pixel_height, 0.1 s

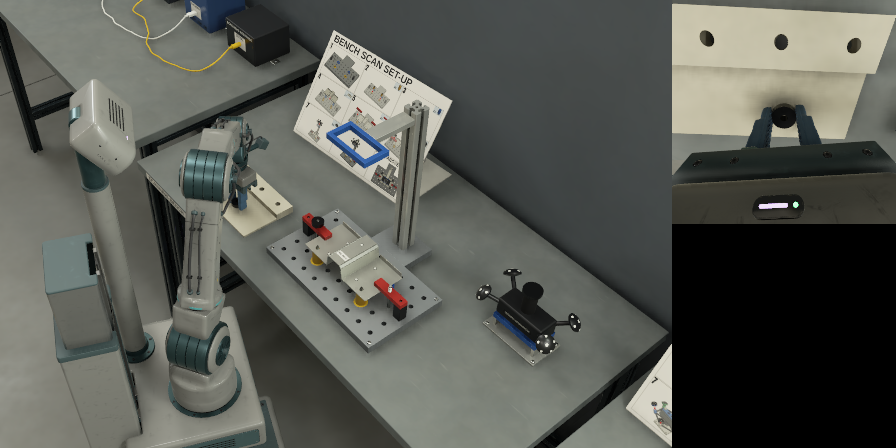R -226 1477 1564, 0 100 0, 72 0 -69, 28. Base. Camera 1504, 1 70 71, 100 -2 0

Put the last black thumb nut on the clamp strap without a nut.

R236194047500500500490 B500500500
